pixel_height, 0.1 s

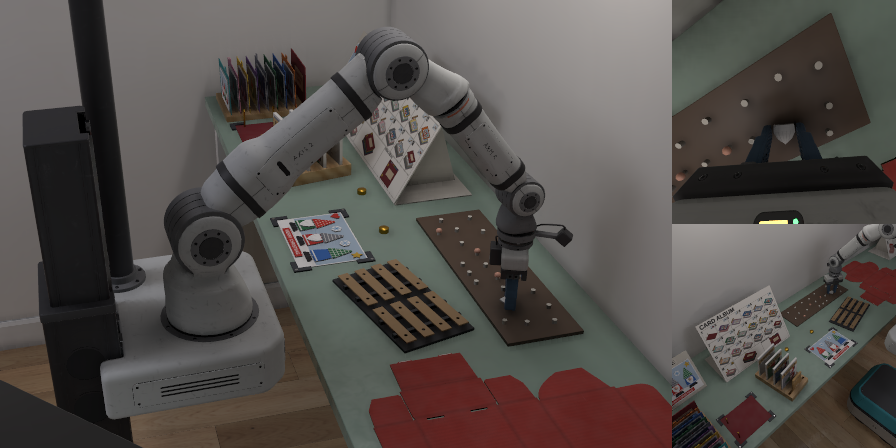R 333 1010 1535, 1 100 0, -16 1 -99, 34. Base. Camera 1035, 0 48 87, 100 0 0

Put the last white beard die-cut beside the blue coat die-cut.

R509296025500500500493
